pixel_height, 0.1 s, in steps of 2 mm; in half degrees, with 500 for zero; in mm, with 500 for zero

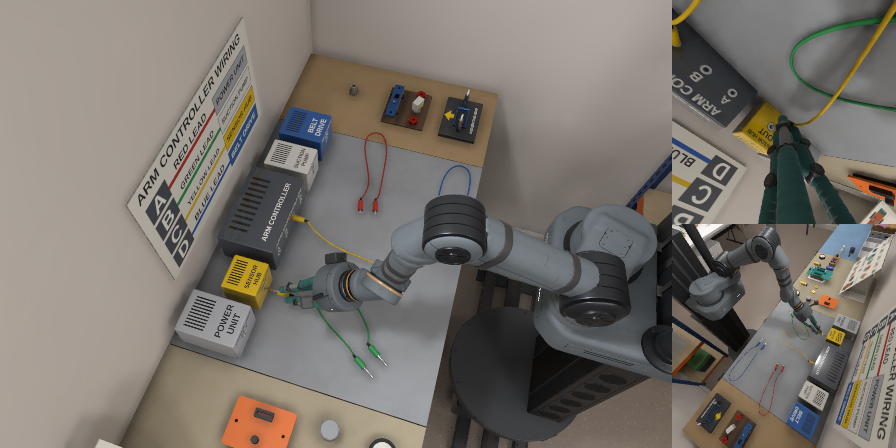R -114 1109 473, -68 69 22, 66 72 -21, 16. Camera 1963, -1 86 51, 100 1 0

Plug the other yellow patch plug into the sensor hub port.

R285291427500500500492
